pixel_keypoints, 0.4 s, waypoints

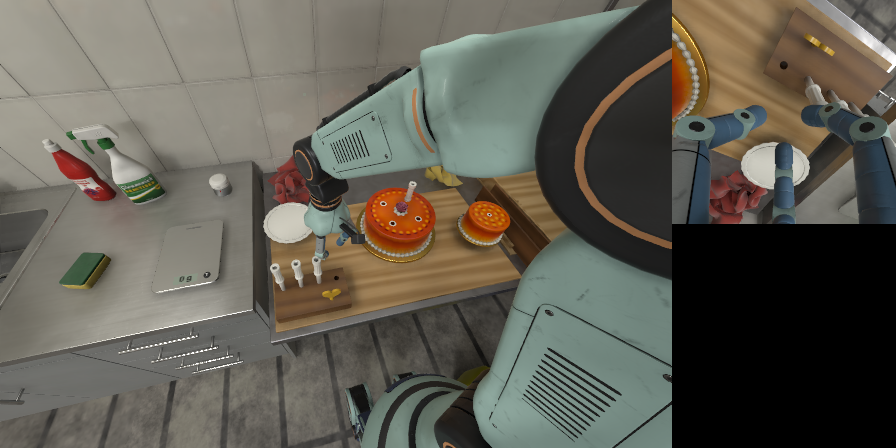R -17 46 580, 1 61 79, -98 17 -12, 36, tips 0 -26 146, 23 13 146, -23 13 147. Base. Camera 686, 0 -62 -79

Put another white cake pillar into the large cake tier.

R476498484490541486469548486t500501500i500500500m500500500
